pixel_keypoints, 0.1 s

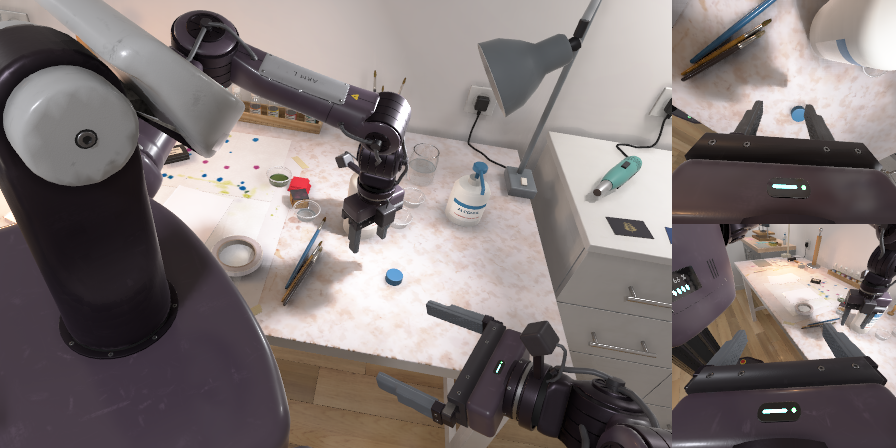R 94 147 571, -78 -22 58, 58 -59 56, 110. L 64 30 935, -5 69 72, 81 -39 44, 60. Camera 746, 10 -73 -68

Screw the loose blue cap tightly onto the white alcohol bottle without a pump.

R674739499548740500600623499 L563467506564520507539549497
